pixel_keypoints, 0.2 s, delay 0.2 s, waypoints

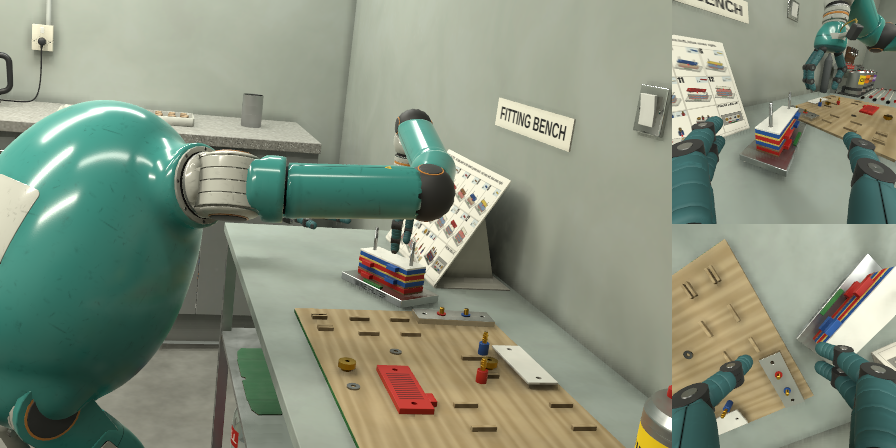R 128 34 1709, -11 96 24, 22 -22 95, 68, tips 0 -43 146, 12 42 147, -12 42 147. L -16 -10 1932, 83 30 -48, -54 15 -83, 126, tips 0 75 145, 12 -74 147, -12 -74 147. Base. Camera 583, 11 -97 -24

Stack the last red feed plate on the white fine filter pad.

R570446483562541484561525482t500501500i500499500m500500500 L451470500475499500509486500 B500500500
